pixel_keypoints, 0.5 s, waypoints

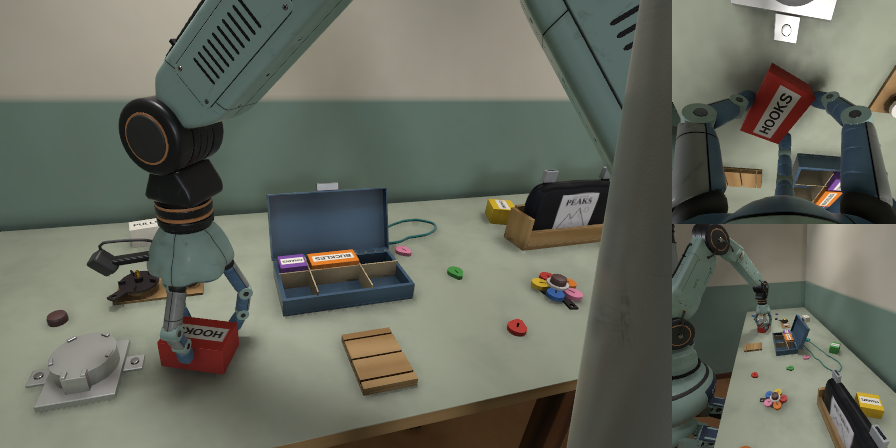R -172 132 507, -4 90 44, 13 -43 89, 67, tips 0 -44 147, 34 21 150, -34 21 150. Base. Camera 386, 4 -90 -44

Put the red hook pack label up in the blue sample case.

R353498478352654493376601470t500511498i499495500m500493501
